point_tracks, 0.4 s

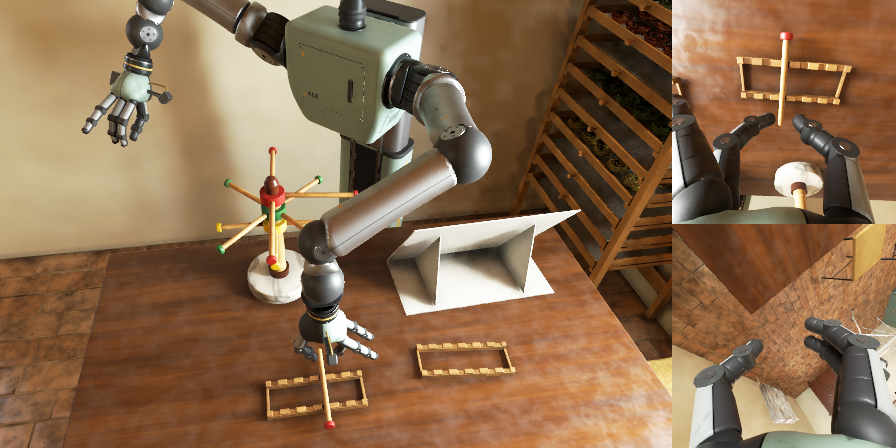R -488 -205 1137, -31 90 29, -22 23 -95, 48, tips 0 -34 145, 23 32 146, 0 31 147, -23 102 129. L -27 270 1016, -2 73 69, -99 8 -11, 19, tips 0 19 145, 23 -102 129, 0 -18 146, -23 -102 129. Base. Camera 1036, 2 -73 -68
0: (133.8, 82.9, 1.102)
1: (132.9, 133.3, 1.169)
2: (114.6, 135.1, 1.105)
3: (0.000, -0.034, 0.145)
4: (0.023, 0.032, 0.146)
5: (0.000, 0.031, 0.147)
6: (-0.023, 0.102, 0.129)
10: (321.6, 319.0, 0.933)
11: (312.4, 354.5, 1.014)
12: (331.1, 352.4, 1.018)
13: (0.000, 0.019, 0.145)
14: (0.023, -0.102, 0.129)
15: (0.000, -0.018, 0.146)
16: (-0.023, -0.102, 0.129)
base: (0.000, 0.000, 0.000)

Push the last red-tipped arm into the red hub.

0: (133.7, 82.8, 1.101)
1: (132.8, 133.2, 1.168)
2: (114.4, 135.0, 1.104)
4: (0.023, 0.032, 0.147)
5: (0.000, 0.032, 0.147)
10: (323.4, 340.4, 0.967)
11: (314.2, 373.7, 1.046)
12: (332.3, 371.4, 1.051)
14: (0.023, -0.103, 0.129)
16: (-0.023, -0.102, 0.130)
